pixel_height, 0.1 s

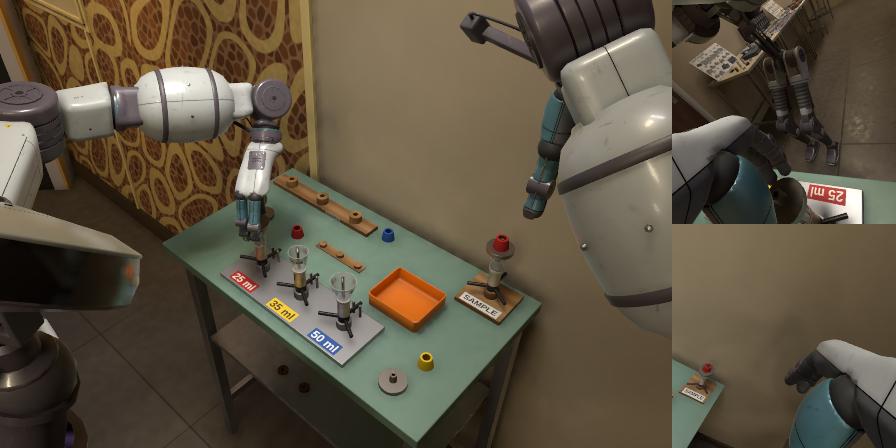R 261 390 551, 0 100 0, 75 0 66, 119, tips 21 -13 152, 30 130 154, 6 130 155. L -186 781 968, -1 100 0, 9 0 100, 65, tips 21 -15 153, 34 -100 155, 9 -100 154. Base. Camera 934, -1 63 77, 100 2 0

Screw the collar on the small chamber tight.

R570177544500500500500t500500500 L255219154500447499501t500500500i500500500m500500500 B500500500
